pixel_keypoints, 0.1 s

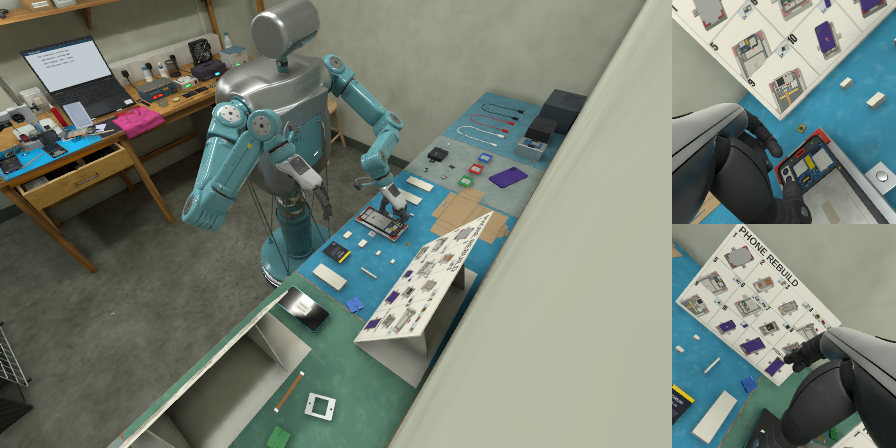R -65 -54 797, 2 68 73, 77 45 -44, 96, tips 15 -12 123, 21 106 124, 4 106 125. L 201 -18 1090, 3 68 74, -77 -46 45, 19, tips 17 -23 106, 17 -71 108, 7 -43 75. Base. Camera 846, -2 -68 -73

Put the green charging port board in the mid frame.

L561448506553483503560489508t500498499i500503499m500500500 B500500500
